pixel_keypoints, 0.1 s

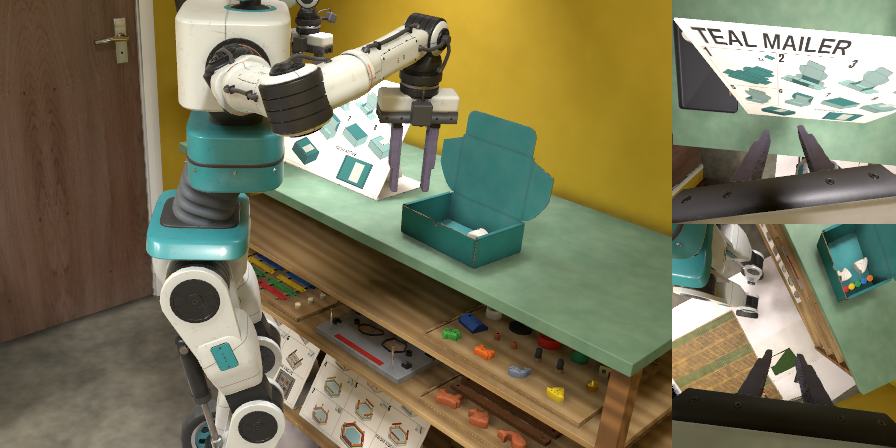R 127 -71 1332, -5 88 48, 99 0 11, 43. L -77 -349 2063, -3 91 42, 82 26 -51, 50. Base. Camera 722, 4 -92 -40

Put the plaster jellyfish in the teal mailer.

R579341500 L455237520466304524445297522 B500500500
